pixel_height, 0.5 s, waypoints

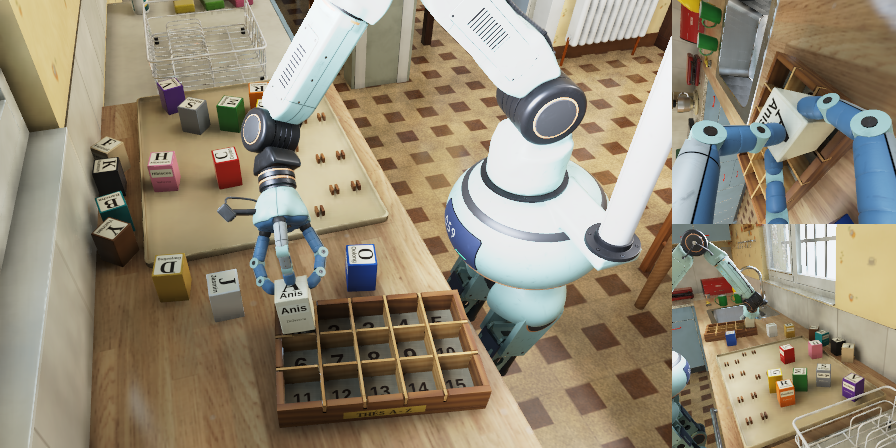R -68 644 559, 15 53 -83, 6 84 55, 29, tips 0 -7 136, 30 4 144, -30 5 144. Base. Camera 764, 0 68 73, 100 0 0

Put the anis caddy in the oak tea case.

R290284114502500502485t500500500i462496482m538496482
